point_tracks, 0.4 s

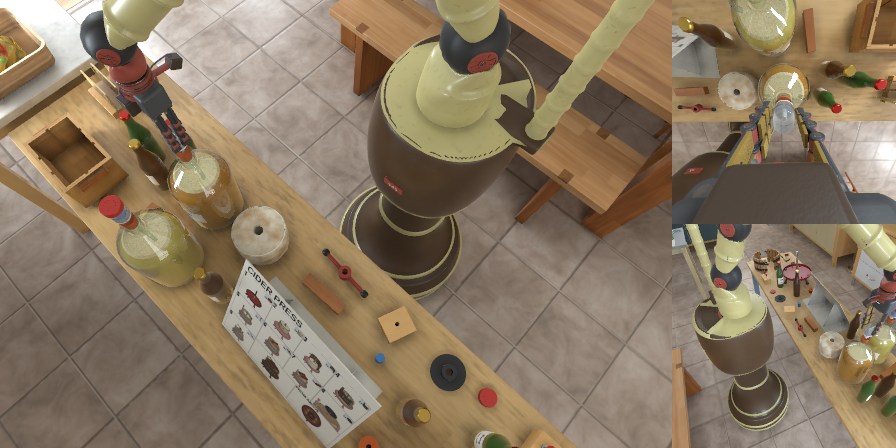R -362 -195 949, 0 37 93, -74 -62 25, 37. Base. Camera 1191, 0 -36 -93
0: (148.5, 99.8, 0.837)
1: (179.1, 141.8, 0.942)
2: (162.3, 127.0, 0.956)
base: (0.000, 0.000, 0.000)

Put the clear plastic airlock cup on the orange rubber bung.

0: (150.3, 103.2, 0.846)
1: (174.9, 139.4, 0.955)
2: (169.0, 134.2, 0.960)
